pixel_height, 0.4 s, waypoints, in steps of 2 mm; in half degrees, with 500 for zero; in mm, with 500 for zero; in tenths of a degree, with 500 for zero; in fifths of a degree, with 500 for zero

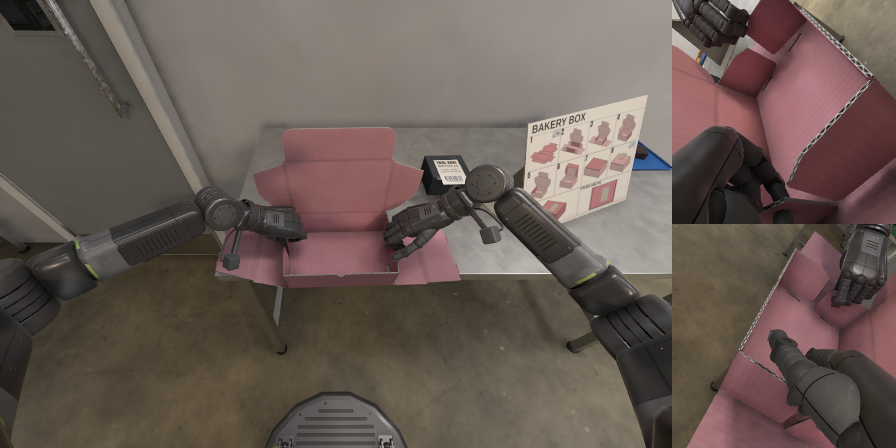R 177 526 366, 0 100 0, -100 0 4, 0, tips 64 95 80, 22 71 100, 5 73 105, -13 69 100, -31 61 87. L -116 553 417, 1 94 35, -100 4 -9, 0, tips 16 -36 106, 20 -50 106, 6 -45 63, -10 -43 56, -22 -42 51. Base. Head 0 48. Camera 1397, 0 76 65, 100 0 0

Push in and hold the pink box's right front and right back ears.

R407245429502500500500t500500500i500500500m499500501r500500500l500500499 L289241418499500501500t505477484i505520484m500500501r500500500l500500500 B500500500 E499499
